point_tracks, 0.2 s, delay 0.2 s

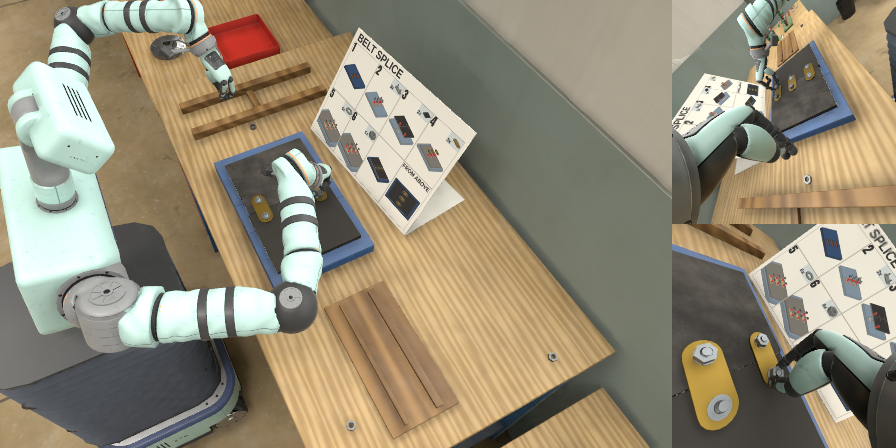R -40 -77 1226, -1 56 83, 59 -67 46, 5, tips 13 27 104, 13 52 106, 6 37 53. L -278 -315 1271, -2 55 83, -78 -53 34, 0, tips 11 -47 100, 16 -33 102, 4 -37 103. Base. Camera 1887, 0 -55 -83
0: (317.1, 157.1, 1.126)
1: (315.2, 193.9, 1.220)
2: (321.4, 187.4, 1.231)
3: (0.013, 0.027, 0.104)
4: (0.013, 0.052, 0.106)
5: (0.006, 0.037, 0.053)
10: (214.2, 56.1, 1.171)
11: (220.0, 94.2, 1.274)
12: (225.7, 97.8, 1.267)
13: (0.011, -0.047, 0.100)
14: (0.016, -0.033, 0.102)
15: (0.004, -0.037, 0.103)
base: (0.000, 0.000, 0.000)

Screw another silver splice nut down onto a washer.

0: (317.0, 157.6, 1.125)
1: (314.1, 191.1, 1.224)
2: (322.5, 190.5, 1.225)
3: (0.014, 0.036, 0.102)
4: (0.015, 0.037, 0.101)
5: (0.006, 0.037, 0.054)
10: (213.9, 56.2, 1.170)
11: (219.9, 94.3, 1.273)
12: (225.5, 97.9, 1.267)
13: (0.015, -0.050, 0.098)
14: (0.016, -0.031, 0.101)
15: (0.004, -0.037, 0.102)
